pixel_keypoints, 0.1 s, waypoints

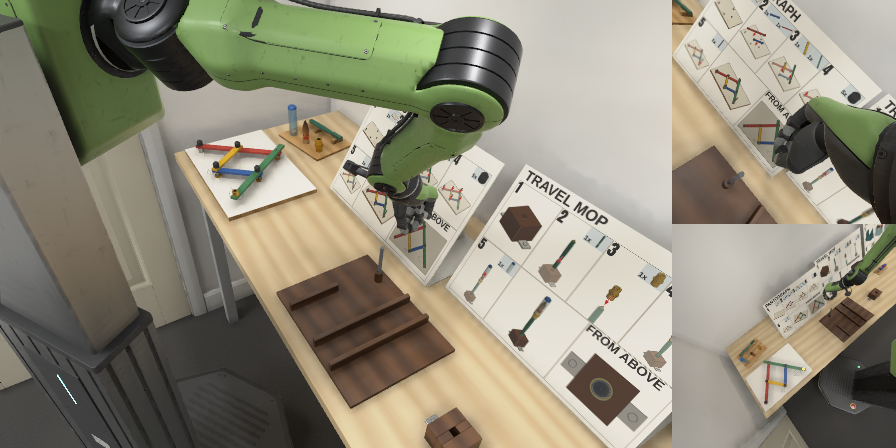R 142 4 942, -1 78 63, 64 -48 60, 6, tips 15 37 124, 24 58 125, 6 59 125, -10 43 56. Base. Camera 755, 0 -77 -64

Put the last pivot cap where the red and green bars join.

R576426500567506502573498498t502518493i499491497m500491496r500500500 B500500541
